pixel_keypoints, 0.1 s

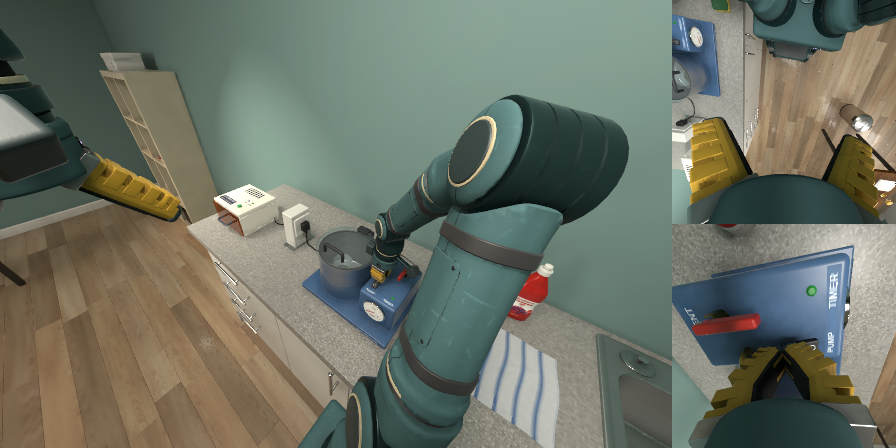R 136 148 666, 0 73 68, -65 52 -55, 0. L -212 20 192, 0 80 60, -65 45 -61, 87. Camera 675, 0 -80 -60

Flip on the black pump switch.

R551535505547570508542579501 L123287500151595491326492506
